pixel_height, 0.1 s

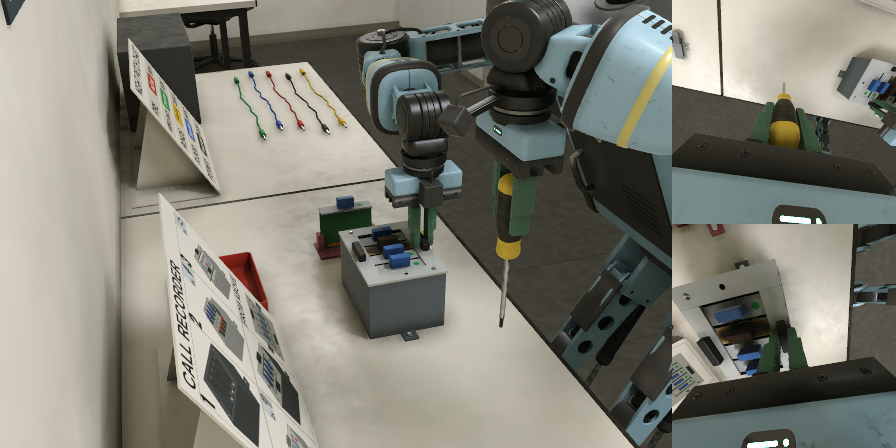R 118 585 1019, 0 100 0, 97 0 26, 11. L 184 390 721, 0 100 0, -26 0 97, 29. Base. Camera 702, -2 48 88, 100 4 0

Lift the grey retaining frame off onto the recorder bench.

R421236120500500500489 L510215313500500500471 B500500500
